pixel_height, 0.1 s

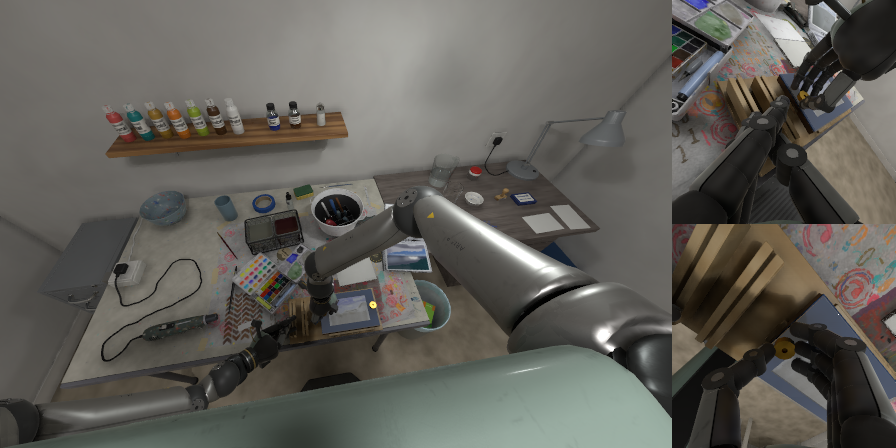R -44 842 270, 0 100 -1, 54 1 84, 19, tips 0 -18 144, 23 15 146, 0 18 147, -23 14 145. L -144 813 213, 60 46 66, 79 -43 -43, 0, tips 0 -22 143, 23 -3 154, 0 -32 158, -23 -11 154. Base. Head -9 52. Camera 888, 0 78 62, 100 0 0

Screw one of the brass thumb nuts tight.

R322311046500500500484t500518492i500492497m500487496r500492497 L291326071499500501500t500485490i500494501m500518499r501484503 B500500500 E499500
